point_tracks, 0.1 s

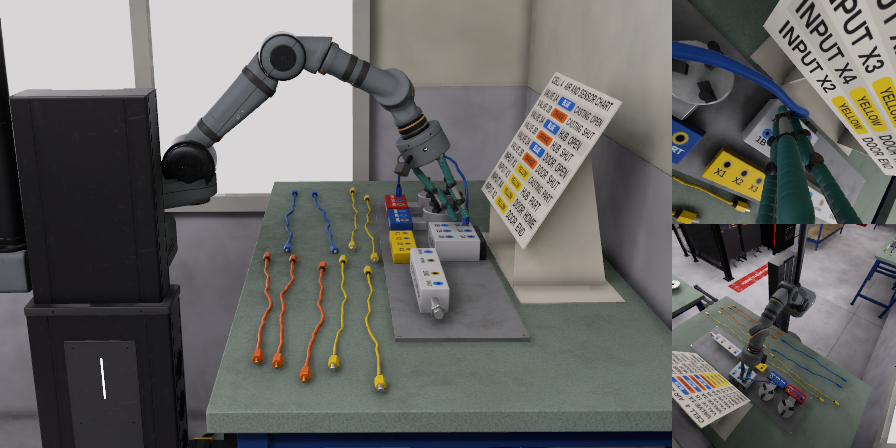R 264 -26 1788, 49 83 26, 87 -47 -15, 18. Base. Camera 1444, -1 -96 -29
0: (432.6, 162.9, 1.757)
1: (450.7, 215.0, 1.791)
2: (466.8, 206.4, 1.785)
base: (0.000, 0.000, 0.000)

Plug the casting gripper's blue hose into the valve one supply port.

0: (433.0, 169.7, 1.761)
1: (453.6, 220.0, 1.794)
2: (462.0, 215.8, 1.791)
